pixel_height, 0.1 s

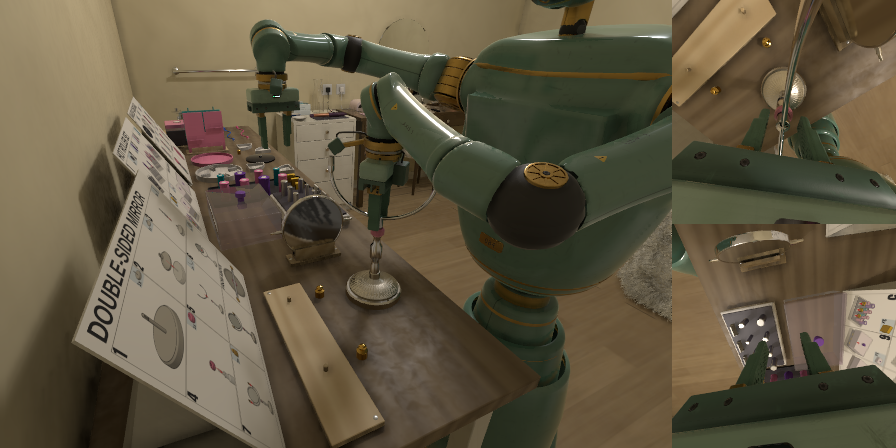R -141 206 833, 0 100 0, -88 0 -47, 45. L 84 288 590, 0 100 0, 41 0 91, 40. Camera 459, 1 45 89, 100 -2 0

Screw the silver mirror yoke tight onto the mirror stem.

R275141253 L378215178500495500500
